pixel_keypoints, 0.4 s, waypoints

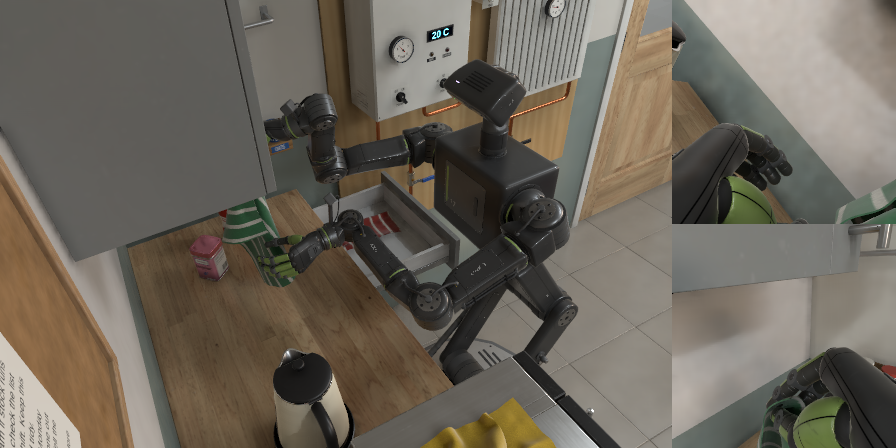R -221 -140 1211, -51 84 16, -78 -54 32, 0, tips 18 51 120, 25 58 126, 4 49 123, -13 49 122, -28 51 109. L -172 70 1291, -95 6 30, 20 -62 76, 42, tips 15 -18 125, 21 -75 125, 4 -75 125, -13 -76 122, -27 -78 109. Base. Camera 2002, -9 -78 -62

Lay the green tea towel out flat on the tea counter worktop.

R430341500t501521488i495479491m500497498r500500500l500501500 L467536506t500500500i500500500m500500500r500500500l500500500 B500500500
